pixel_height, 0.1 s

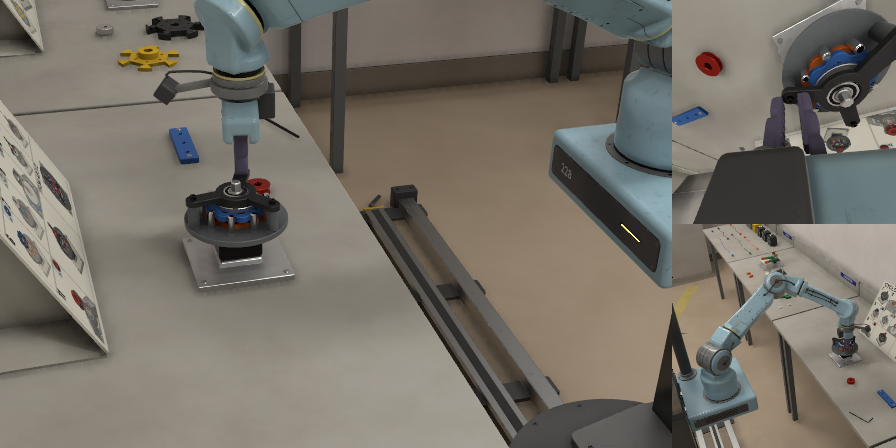R -105 627 1267, 1 100 0, 9 0 -100, 14. Base. Camera 743, 1 49 87, 100 -2 0

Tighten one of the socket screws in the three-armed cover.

R239156116500472500500
